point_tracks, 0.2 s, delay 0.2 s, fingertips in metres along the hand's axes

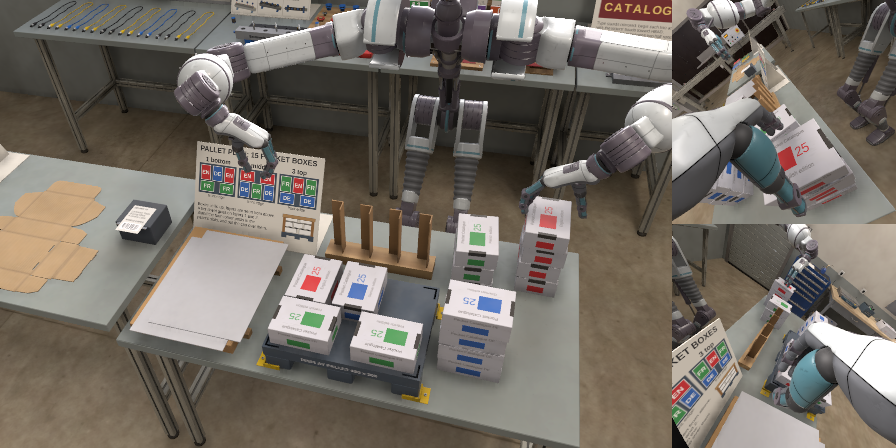R -212 -150 1598, 5 74 67, 96 16 -25, 31, tips 22 32 153, 30 83 155, 6 84 155. L 573 -41 1573, 5 74 67, 95 17 -25, 119, tips 21 14 152, 30 -130 153, 6 -131 155. Base. Camera 2035, -5 -74 -67
0: (248.9, 128.8, 1.518)
1: (246.7, 165.6, 1.604)
2: (264.5, 168.2, 1.592)
3 thumb: (0.022, 0.032, 0.153)
4 index: (0.030, 0.083, 0.155)
5 middle: (0.006, 0.084, 0.155)
10: (562.8, 170.9, 1.493)
11: (581.2, 211.7, 1.556)
12: (525.9, 203.3, 1.590)
13 thumb: (0.021, 0.014, 0.152)
14 index: (0.030, -0.130, 0.153)
15 middle: (0.006, -0.131, 0.155)
base: (0.000, 0.000, 0.000)

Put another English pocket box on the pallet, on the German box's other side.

0: (249.0, 128.8, 1.518)
1: (246.8, 165.6, 1.604)
2: (264.5, 168.2, 1.592)
4 index: (0.030, 0.084, 0.155)
10: (560.5, 173.9, 1.503)
11: (578.9, 213.8, 1.567)
12: (523.9, 206.0, 1.600)
13 thumb: (0.022, 0.014, 0.152)
14 index: (0.031, -0.130, 0.154)
15 middle: (0.006, -0.130, 0.155)
